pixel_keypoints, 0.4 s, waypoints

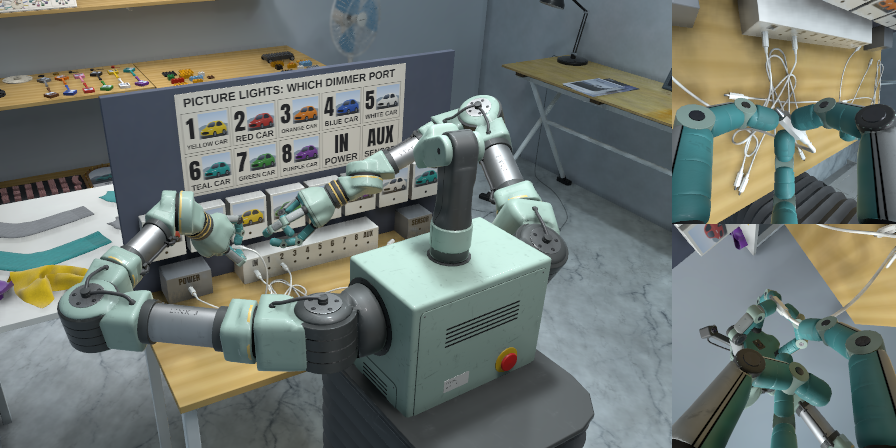R -142 18 1464, -87 50 1, 41 72 -56, 34, tips 0 29 103, 20 11 147, -20 12 146. L -218 56 1473, 34 33 88, 35 -91 21, 13, tips 0 15 132, 12 -7 132, -12 -7 132. Base. Camera 924, 0 -88 -47

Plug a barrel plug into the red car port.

R453489504403517503411541506i500500500m500500500 L373510500402531499399543501t500496498i498502499m502503499 B500500500
